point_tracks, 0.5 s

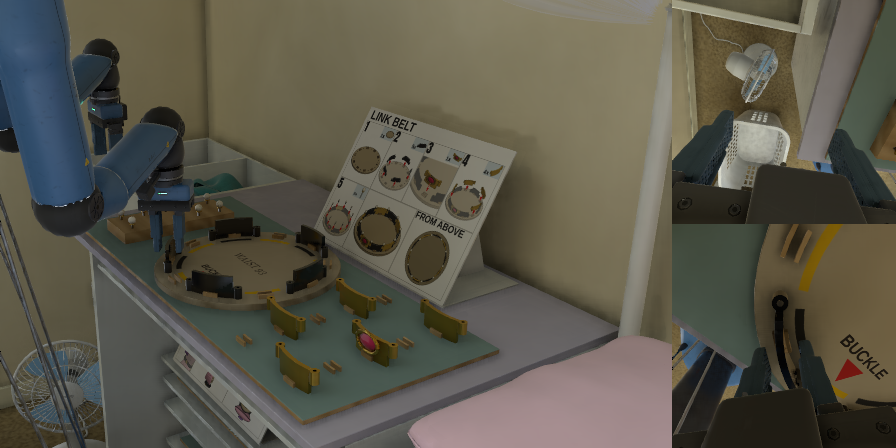R -313 38 1581, -1 94 34, 100 2 -2, 30. L -518 -158 1920, -2 94 34, 57 30 -77, 94. Base. Camera 648, 2 -94 -34
0: (164.4, 181.8, 1.540)
1: (154.6, 242.7, 1.582)
2: (181.1, 243.3, 1.581)
10: (103.5, 101.6, 1.878)
11: (116.6, 159.7, 1.876)
12: (98.6, 148.0, 1.963)
base: (0.000, 0.000, 0.000)

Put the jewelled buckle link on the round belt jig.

0: (170.3, 169.4, 1.519)
1: (160.2, 231.7, 1.559)
2: (187.3, 231.8, 1.561)
10: (103.4, 101.5, 1.878)
11: (116.4, 159.6, 1.875)
12: (98.5, 148.0, 1.963)
